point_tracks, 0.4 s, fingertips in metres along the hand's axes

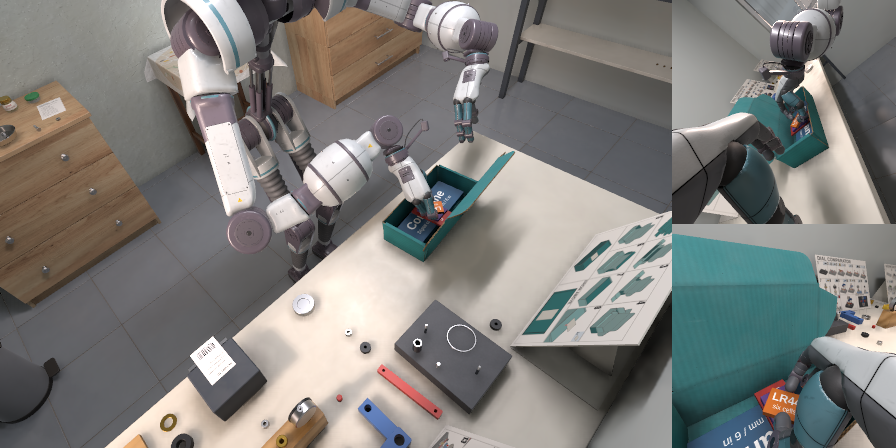R 272 -44 1124, 54 56 63, 2 74 -67, 19, tips 25 30 134, 25 84 136, 9 55 79. L 398 -288 1184, 29 81 52, 46 -59 66, 105, tips 22 5 154, 29 -120 155, 5 -121 154. Base. Camera 907, -10 -63 -77
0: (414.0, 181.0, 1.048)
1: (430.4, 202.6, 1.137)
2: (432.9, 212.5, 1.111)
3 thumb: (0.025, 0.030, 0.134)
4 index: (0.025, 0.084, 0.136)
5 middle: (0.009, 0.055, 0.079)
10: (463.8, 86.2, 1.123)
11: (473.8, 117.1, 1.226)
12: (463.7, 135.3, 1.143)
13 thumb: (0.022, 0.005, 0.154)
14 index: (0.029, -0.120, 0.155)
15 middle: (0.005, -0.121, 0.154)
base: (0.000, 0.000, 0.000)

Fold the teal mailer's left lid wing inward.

0: (414.2, 181.3, 1.048)
1: (431.1, 204.8, 1.132)
2: (432.6, 210.8, 1.116)
3 thumb: (0.024, 0.034, 0.132)
4 index: (0.026, 0.077, 0.133)
10: (481.4, 86.4, 1.101)
11: (477.4, 120.3, 1.213)
12: (478.2, 135.5, 1.126)
13 thumb: (0.021, -0.002, 0.153)
14 index: (0.029, -0.113, 0.155)
15 middle: (0.006, -0.114, 0.154)
